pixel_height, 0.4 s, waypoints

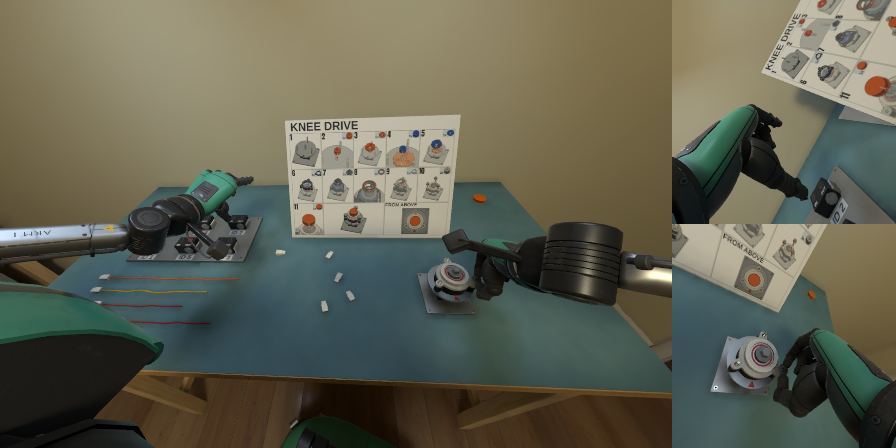R 248 380 233, -1 100 -1, 38 1 93, 3, tips 16 33 106, 18 59 107, 6 43 68, -10 41 60, -21 40 55. L -254 315 449, -7 70 71, -51 59 -63, 69, tips 15 12 123, 15 -101 125, 7 -43 75, -10 -40 66, -21 -39 60. Base. Head 22 36. Camera 448, -3 68 73, 100 5 0

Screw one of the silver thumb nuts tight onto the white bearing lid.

R476283068500604498497t502510495i502491495m500500496r500501497l500501497 L238197132500500500501t500500500i500496499m500500500r500500499l500500500 B500500500
